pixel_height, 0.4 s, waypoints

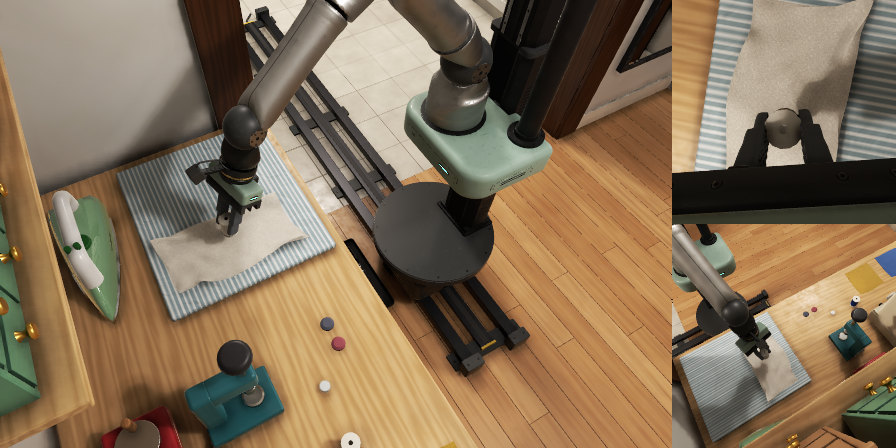R -223 833 575, -28 93 -26, -69 0 73, 27. Camera 916, -1 82 57, 100 1 0

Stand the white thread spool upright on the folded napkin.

R229230056500500500491
